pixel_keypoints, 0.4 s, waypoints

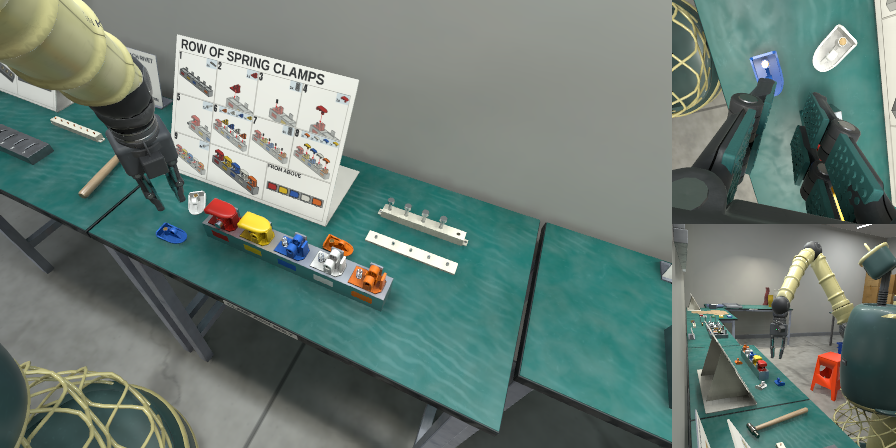R -309 -60 689, -10 53 84, 82 -44 37, 25. Base. Camera 637, 1 -64 -77

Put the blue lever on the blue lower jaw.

R326428579320491559337468570 B500500500
